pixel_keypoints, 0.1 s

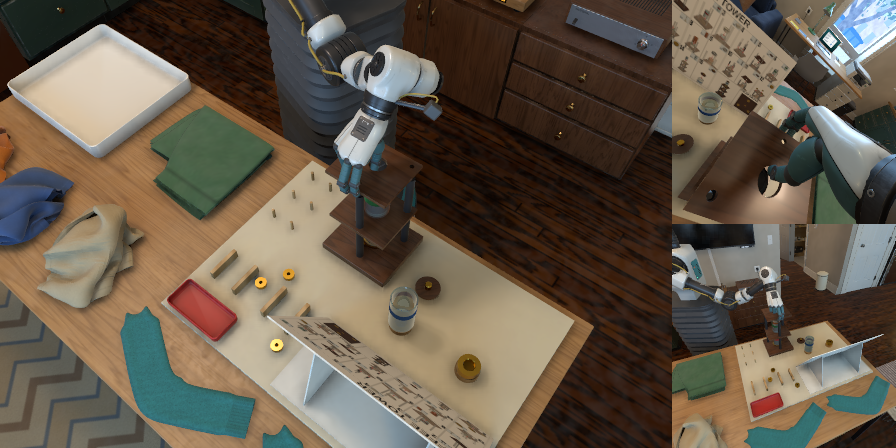R 54 -90 1143, 3 56 83, -63 66 -42, 54, tips 16 13 125, 24 81 126, 6 81 125, -11 42 56, -22 42 51. Base. Camera 1199, -3 -56 -83

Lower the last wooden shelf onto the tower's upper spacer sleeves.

R527366499535415497518443502t502524496i498489499m500488497r500500500l501500500 B500500500
